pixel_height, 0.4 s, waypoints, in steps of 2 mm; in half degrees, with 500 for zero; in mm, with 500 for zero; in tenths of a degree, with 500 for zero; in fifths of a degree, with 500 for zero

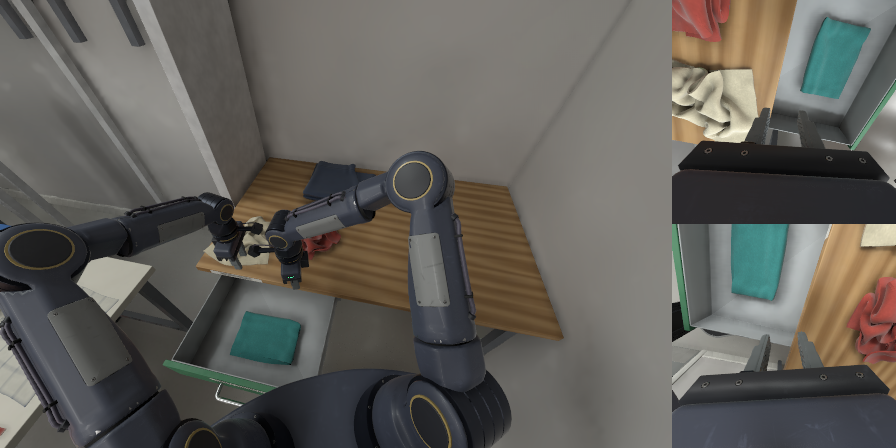R -117 660 377, 0 100 1, -12 0 99, 37. L -297 660 445, 0 100 0, -5 0 -100, 38. Base. Head -12 48. Camera 1602, 0 74 67, 100 0 0

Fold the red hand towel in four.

R294278471 L239259471 B583521380 E500501
